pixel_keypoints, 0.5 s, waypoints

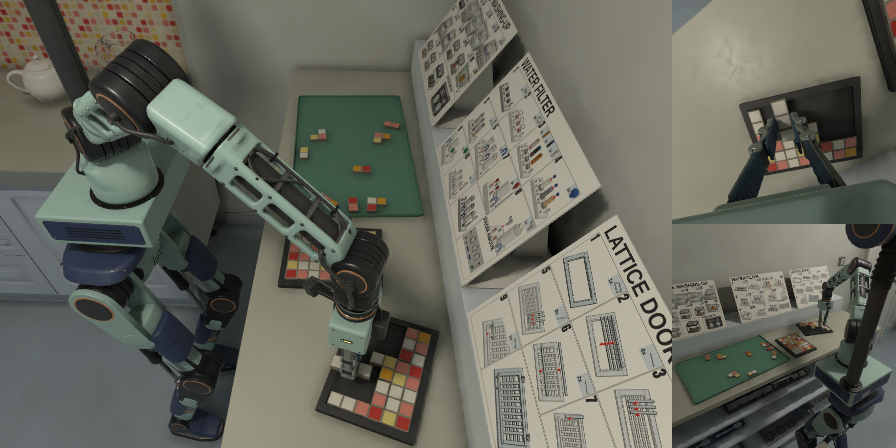R 28 246 823, -1 69 73, 31 -69 66, 24. Base. Camera 835, 1 -69 -73

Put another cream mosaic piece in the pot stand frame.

R519683490512747493519719488 B500500500
